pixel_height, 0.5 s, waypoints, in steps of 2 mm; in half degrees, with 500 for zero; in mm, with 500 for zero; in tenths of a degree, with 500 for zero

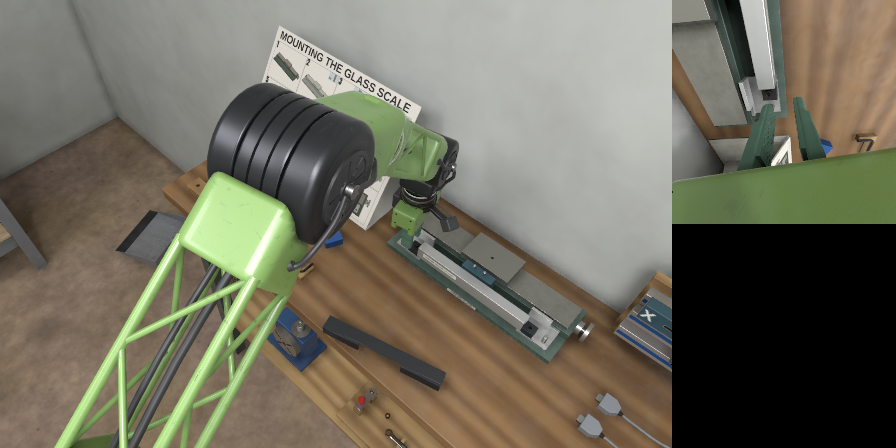R 155 900 673, 0 100 0, -55 0 -83, 25. Base. Camera 1851, 0 78 62, 100 0 0

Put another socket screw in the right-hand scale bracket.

R409239475 B519578591
